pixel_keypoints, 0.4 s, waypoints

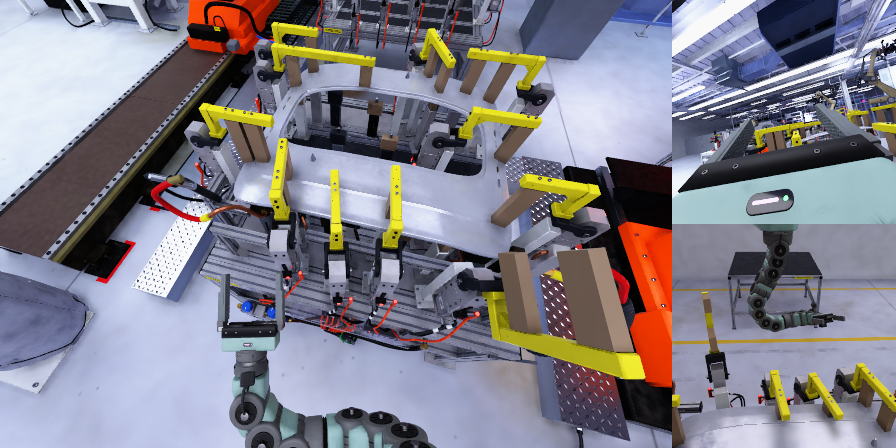R -184 121 552, -2 -99 10, 100 -2 0, 106. Base. Head 0 60. Camera 1900, 0 -50 -87

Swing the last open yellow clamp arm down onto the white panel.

R411725469378643431441642429 B500500500
